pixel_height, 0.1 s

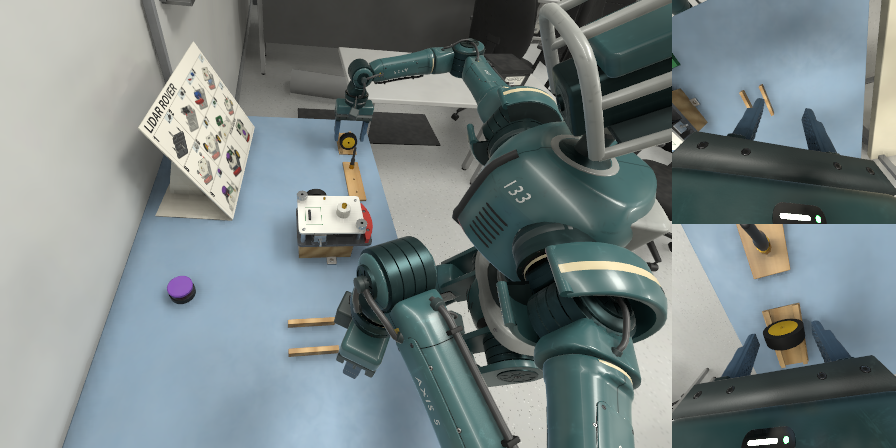R 119 622 915, 0 100 0, -99 0 -12, 74. L 92 475 173, 0 100 0, -40 0 -91, 54. Base. Camera 675, 9 75 65, 99 -12 0

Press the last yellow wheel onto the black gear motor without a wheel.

R348139041500500500500 L359348200 B500500500
